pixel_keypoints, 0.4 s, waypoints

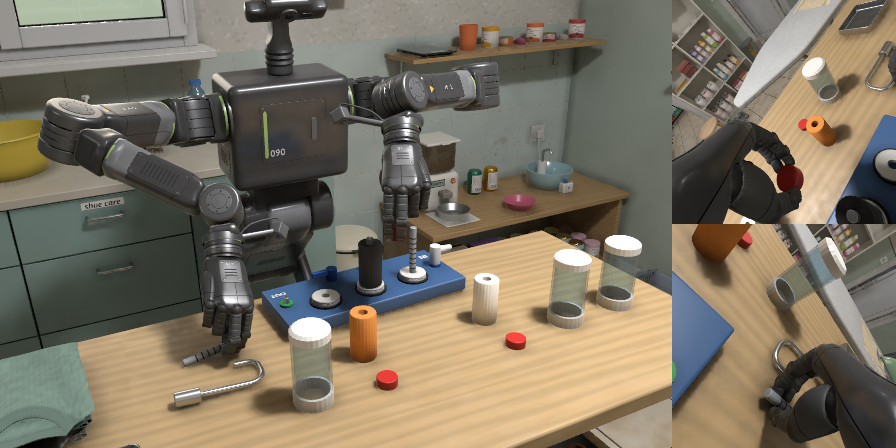R -172 193 999, -20 94 28, 41 34 -85, 9, tips 16 33 125, 24 55 125, 6 59 125, -10 43 56, -22 42 51. L 95 8 1017, 3 92 39, 2 -39 92, 24, tips 16 -27 124, 24 -65 125, 6 -66 125, -11 -43 56, -22 -42 51. Camera 576, -3 -92 -39

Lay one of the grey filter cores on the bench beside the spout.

R405576500390667507396689494t500495499i499516500m500506500r500498506l500498506 L588440440585543437588555448t503473490i498514496m500514495r500500500l500500500
